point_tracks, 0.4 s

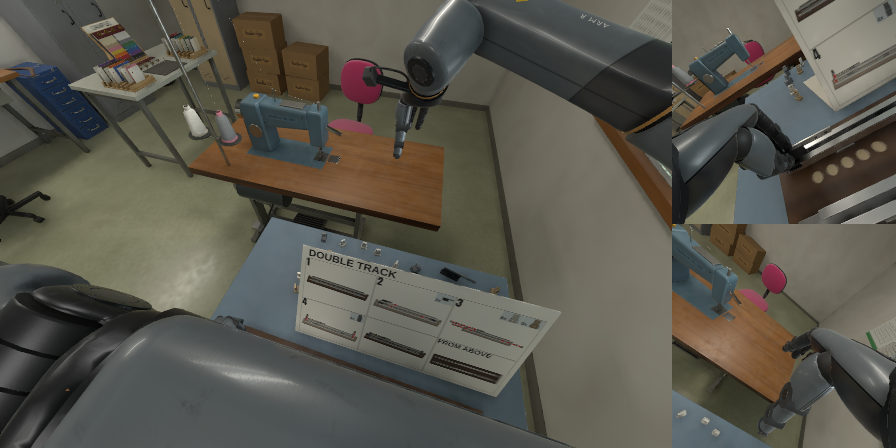R 149 -200 514, 0 59 81, 29 -78 56, 96, tips 17 -13 122, 29 106 123, 6 107 125, -18 107 121. L -259 312 609, 16 55 82, -26 82 -50, 0, tips 16 -37 123, 24 -53 125, 6 -54 124, -14 -43 56. Base. Camera 738, 0 -59 -81
0: (415.4, 77.6, 0.416)
1: (396.8, 150.9, 0.481)
2: (403.1, 122.5, 0.546)
3: (0.017, -0.013, 0.122)
4: (0.029, 0.106, 0.123)
5: (0.006, 0.107, 0.125)
6: (-0.018, 0.107, 0.121)
10: (213.3, 330.9, 0.511)
11: (238.0, 341.7, 0.604)
12: (241.6, 333.7, 0.614)
13: (0.016, -0.037, 0.123)
14: (0.024, -0.053, 0.125)
15: (0.006, -0.054, 0.124)
16: (-0.014, -0.043, 0.056)
base: (0.000, 0.000, 0.000)

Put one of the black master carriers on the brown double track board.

0: (415.4, 77.8, 0.417)
1: (396.9, 150.9, 0.482)
2: (403.1, 122.6, 0.547)
10: (225.9, 335.5, 0.506)
11: (249.3, 346.0, 0.599)
12: (252.6, 337.9, 0.610)
13: (0.019, -0.055, 0.117)
14: (0.023, -0.042, 0.121)
15: (0.006, -0.047, 0.120)
16: (-0.013, -0.043, 0.056)
